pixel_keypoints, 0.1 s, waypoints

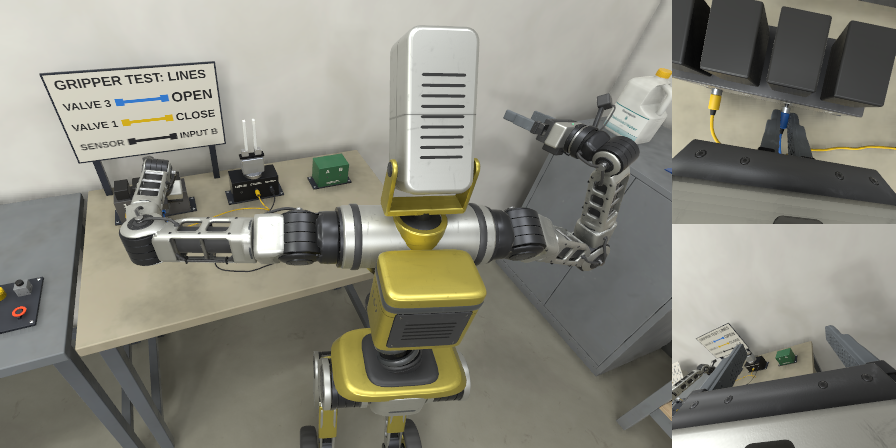R 432 -247 912, -56 -54 63, 80 -15 59, 110. L -514 -46 1181, -31 42 86, 92 -12 39, 11. Base. Camera 860, 7 -73 -68

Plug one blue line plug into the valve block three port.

R733369502670337502699338502 L324445504330472502324474506 B500500500
